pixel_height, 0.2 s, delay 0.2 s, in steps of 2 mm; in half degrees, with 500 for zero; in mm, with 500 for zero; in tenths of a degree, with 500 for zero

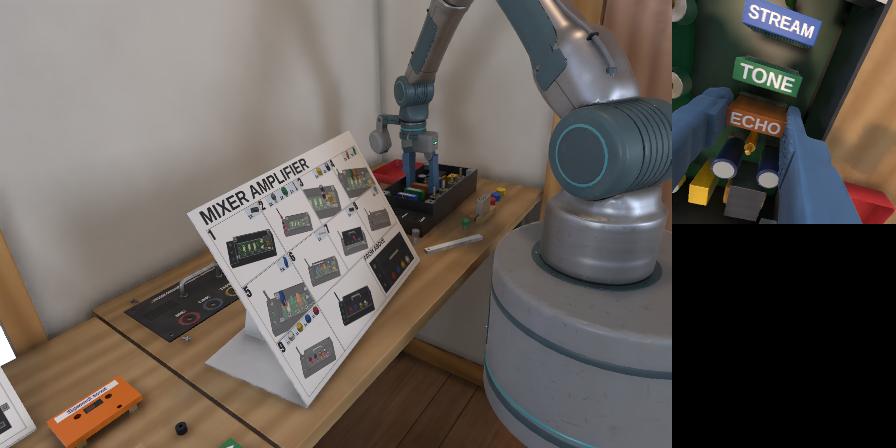R 173 437 1116, 0 100 0, -80 0 60, 48. Base. Camera 1282, -3 43 90, 100 7 0

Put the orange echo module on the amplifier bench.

R412176436500500500490 B500500500
